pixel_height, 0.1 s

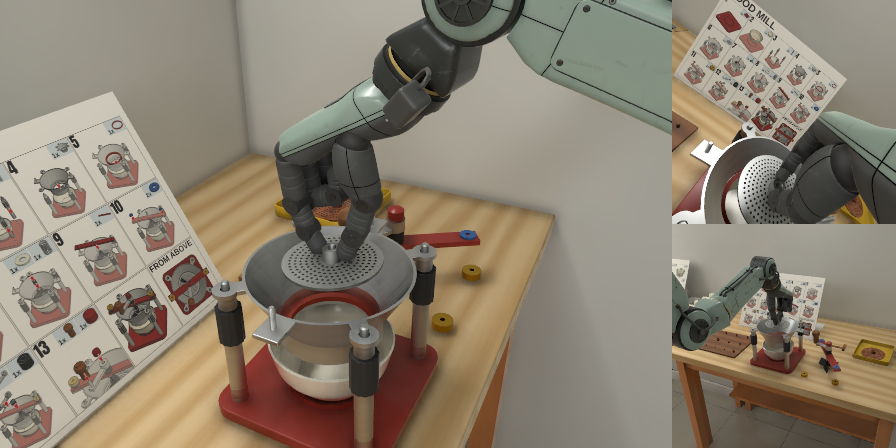R -10 294 480, 1 100 -1, -85 2 52, 4, tips 20 39 148, 22 70 150, 8 54 76, -14 51 67. Base. Camera 482, -1 50 87, 100 2 0

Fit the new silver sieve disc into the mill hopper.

R329269154501499501496t501509498i501491497m500499501r500499501 B500500500
